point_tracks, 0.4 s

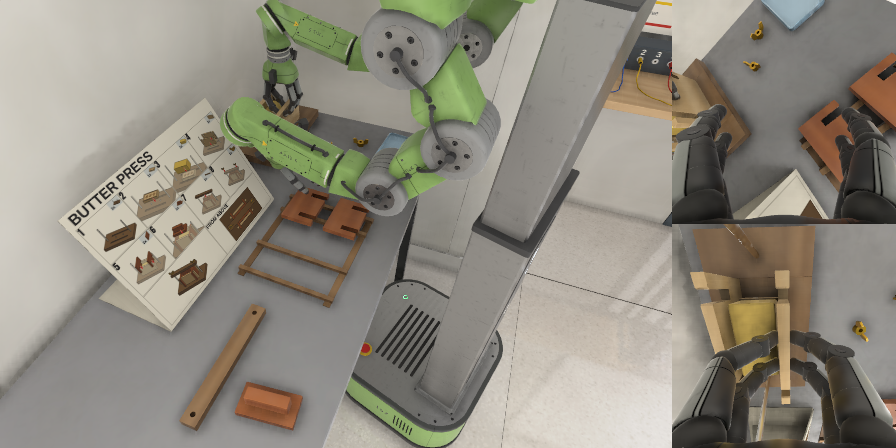R -147 -328 1268, 0 68 73, 94 26 -24, 5, tips 18 -10 145, 18 11 146, -18 11 146, -18 -10 146. L -93 -153 1110, 34 19 92, 44 83 -33, 126, tips 18 73 147, 18 -73 147, -18 -72 147, -18 73 147. Base. Camera 819, 0 -68 -74
0: (279.2, 67.5, 1.180)
1: (279.1, 106.3, 1.271)
2: (287.1, 108.0, 1.265)
3: (0.018, -0.010, 0.145)
4: (0.018, 0.011, 0.146)
5: (-0.018, 0.011, 0.146)
6: (-0.018, -0.010, 0.146)
10: (274.8, 144.4, 1.000)
11: (309.8, 184.9, 1.086)
12: (285.4, 138.5, 1.134)
13: (0.018, 0.073, 0.147)
14: (0.018, -0.073, 0.147)
15: (-0.018, -0.072, 0.147)
16: (-0.018, 0.073, 0.147)
base: (0.000, 0.000, 0.000)

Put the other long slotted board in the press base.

0: (279.7, 69.4, 1.185)
1: (280.4, 108.1, 1.275)
2: (286.8, 109.4, 1.270)
3: (0.018, 0.019, 0.126)
4: (0.018, -0.032, 0.114)
5: (-0.018, -0.031, 0.114)
6: (-0.018, 0.032, 0.117)
13: (0.018, 0.073, 0.146)
15: (-0.018, -0.073, 0.147)
